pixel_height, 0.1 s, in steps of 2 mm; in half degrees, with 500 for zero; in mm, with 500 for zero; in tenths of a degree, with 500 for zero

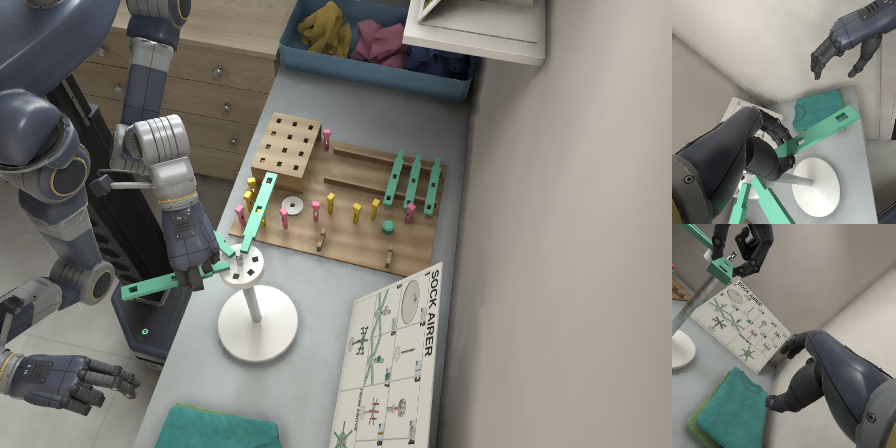R -331 848 188, 56 81 -17, 82 -57 0, 70, tips 15 4 125, 24 89 126, 6 89 125, -10 40 66, -21 39 60. L -221 796 370, 0 100 -8, -32 8 94, 16, tips 14 -29 124, 24 -60 126, 6 -60 125, -10 -43 56, -22 -42 51. Base. Camera 1893, 3 86 51, 100 -3 0

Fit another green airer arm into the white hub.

R112390523500500500501t500500500i500500500m500500500r500500500l500500500 L191274549500500500501t500502500i499498500m501498500r500500500l500500500 B500500500
